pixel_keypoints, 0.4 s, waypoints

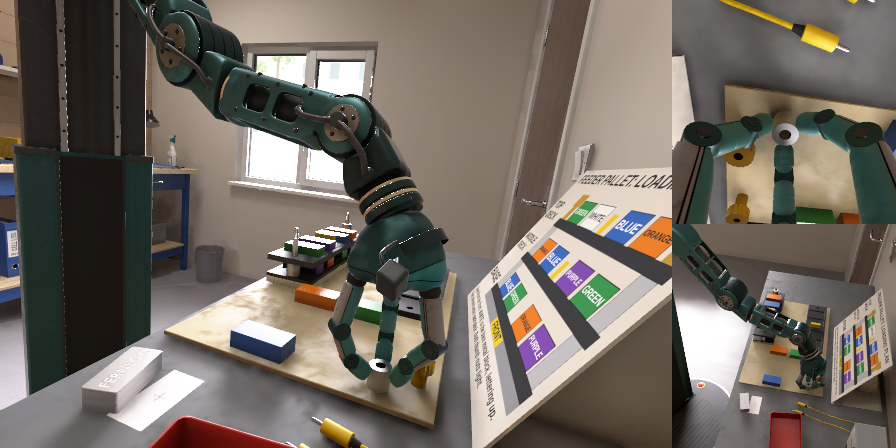R 48 145 362, -10 98 18, -73 -19 65, 24, tips 0 -20 152, 18 10 152, -18 10 152. Base. Camera 235, 10 -98 -17

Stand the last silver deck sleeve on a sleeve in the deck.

R560540500555712517535697483t500505498i492496497m508496497 B500500500
